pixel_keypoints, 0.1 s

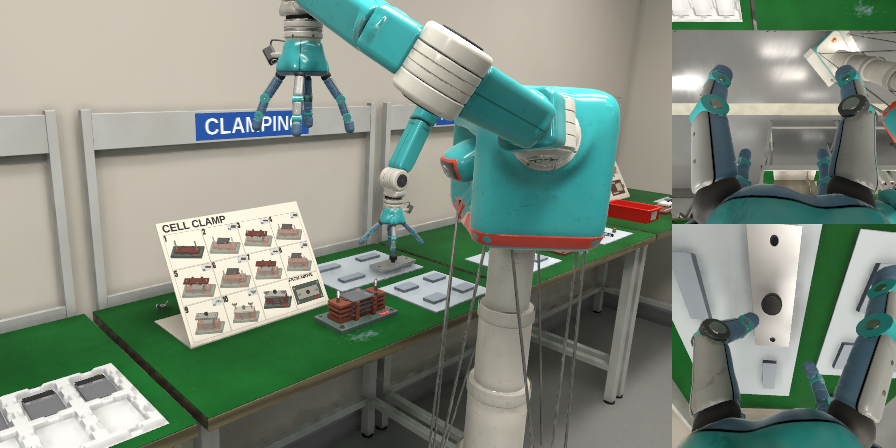R 175 68 1811, -2 97 25, 2 25 -97, 73, tips 0 -43 123, 96 0 108, 0 43 124, -96 0 108. L -52 -156 897, -2 97 25, 7 -25 97, 126, tips 0 73 123, 73 0 123, 0 -73 123, -73 0 123. Base. Camera 614, 2 -97 -25

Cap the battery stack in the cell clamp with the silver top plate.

R557478516555525518556539514t500500500i500500500m500500500r500500501 L466232500472346500460357500 B500500500
